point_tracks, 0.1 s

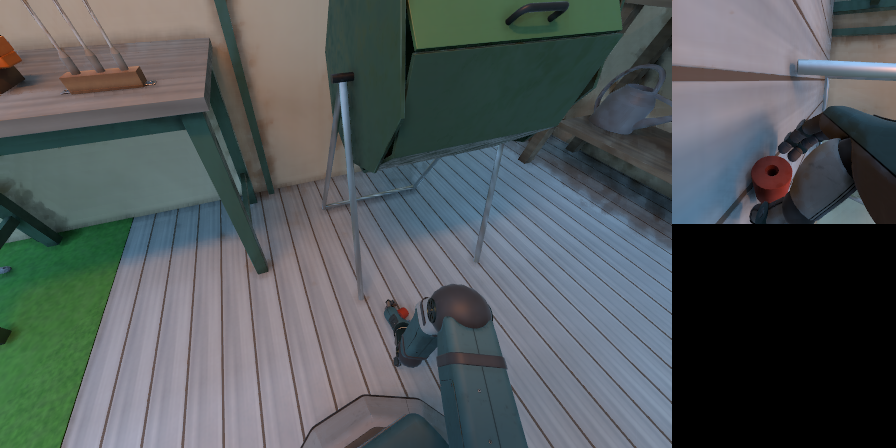R 253 353 927, 56 14 82, -62 -59 52, 62, tips 15 8 124, 21 85 125, 4 86 125. Base. Head 63 49. Camera 958, 0 -66 -75
0: (388.2, 318.9, 0.829)
1: (407.7, 321.5, 0.905)
2: (391.8, 304.9, 0.948)
3: (0.015, 0.008, 0.124)
4: (0.021, 0.085, 0.125)
5: (0.004, 0.086, 0.125)
base: (0.000, 0.000, 0.000)
head: (1.101, 0.848)

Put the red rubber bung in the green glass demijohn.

0: (387.7, 319.4, 0.832)
1: (407.3, 322.0, 0.909)
2: (391.4, 305.4, 0.952)
3: (0.015, 0.007, 0.124)
5: (0.004, 0.085, 0.125)
